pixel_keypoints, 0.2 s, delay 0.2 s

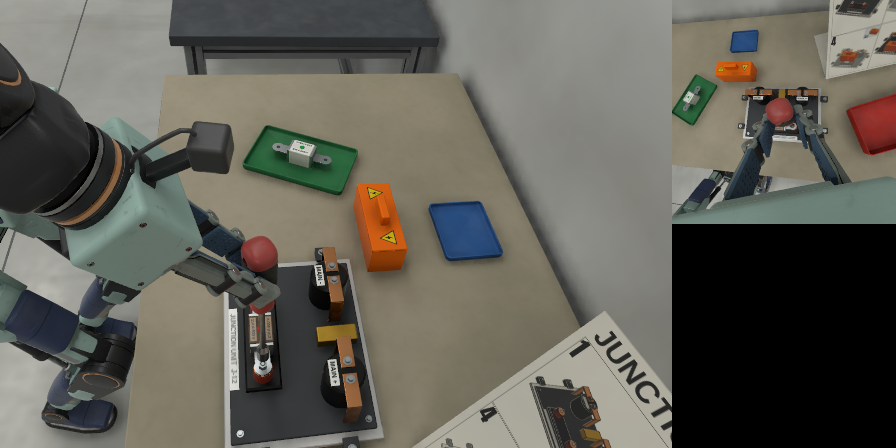R -81 45 478, 41 38 83, 42 73 -55, 33. Camera 674, 9 -63 -77

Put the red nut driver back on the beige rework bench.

R330488489412552475419578512
